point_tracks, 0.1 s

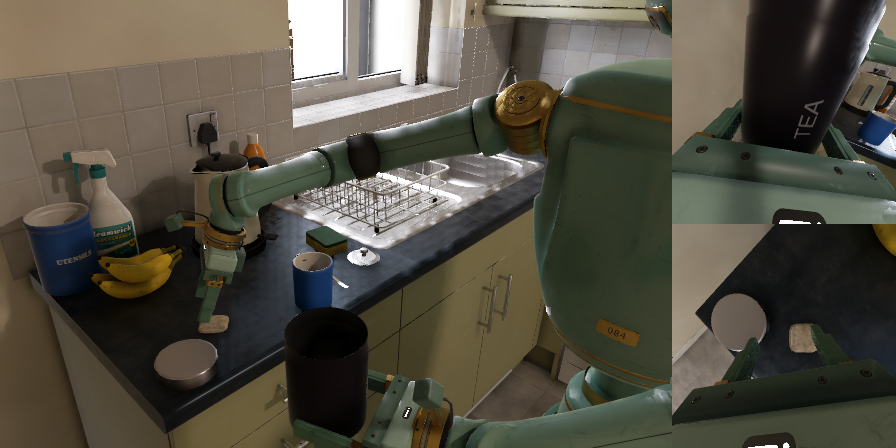R -236 140 920, -33 90 29, -28 -39 88, 72. L -15 218 643, -91 -19 37, 42 -41 81, 95. Camera 592, 0 -90 -43
0: (220.2, 241.8, 0.885)
1: (204.2, 315.8, 0.880)
2: (201.2, 288.7, 0.960)
10: (416.1, 430.9, 0.598)
11: (341.6, 368.9, 0.689)
12: (300.9, 432.4, 0.596)

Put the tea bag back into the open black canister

0: (218.4, 234.3, 0.900)
1: (209.1, 306.8, 0.905)
2: (209.1, 280.5, 0.984)
10: (416.7, 430.3, 0.597)
11: (340.6, 371.8, 0.685)
12: (303.3, 428.5, 0.599)
